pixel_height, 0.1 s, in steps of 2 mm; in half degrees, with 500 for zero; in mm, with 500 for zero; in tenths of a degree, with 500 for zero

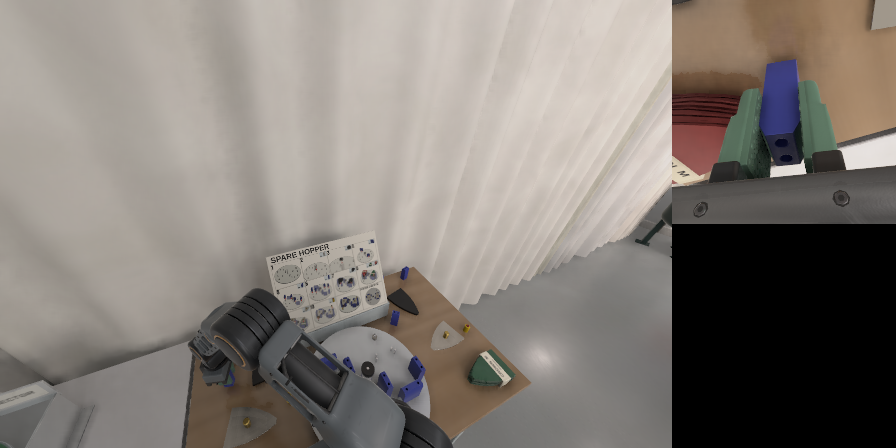R -344 781 337, 0 100 0, 13 0 -99, 22. Base. Camera 1643, 0 54 84, 100 0 0

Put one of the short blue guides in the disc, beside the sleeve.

R230371442500488500490 B500500500
